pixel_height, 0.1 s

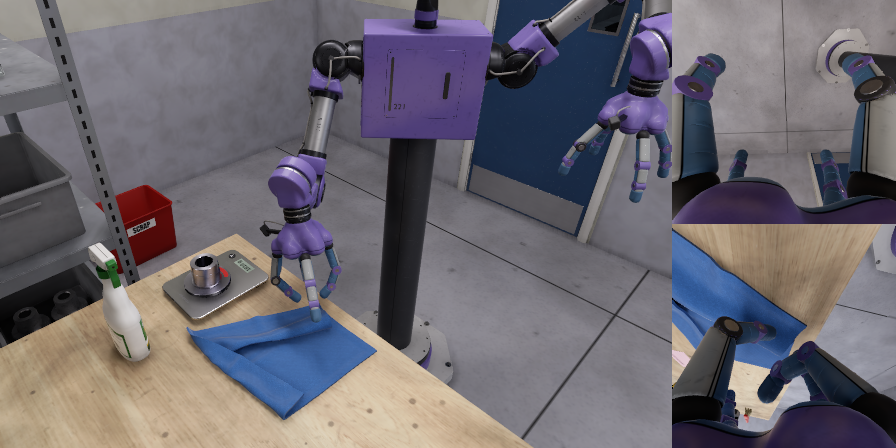R -61 758 823, 12 95 -28, 98 -7 19, 41, tips 0 -29 177, -25 0 113, 0 32 179, -140 0 160. L 633 517 972, 0 100 0, -100 0 5, 195, tips 0 110 179, 110 0 179, 0 -110 179, -110 0 179. Camera 816, 0 57 82, 100 0 0

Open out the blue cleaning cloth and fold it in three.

R308295050500486506499t500500500i500500500m500500500 L613169299
